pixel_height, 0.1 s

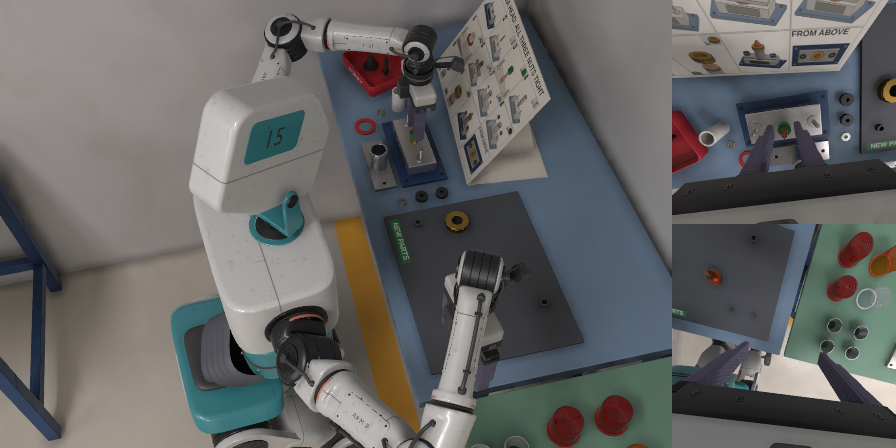R 173 1252 631, 0 100 0, 32 0 -95, 128. L 128 1353 1261, 0 100 0, 20 0 -98, 37. Base. Camera 1425, -4 81 59, 100 4 0

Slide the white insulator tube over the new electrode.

R464349173 L415118103 B500500500
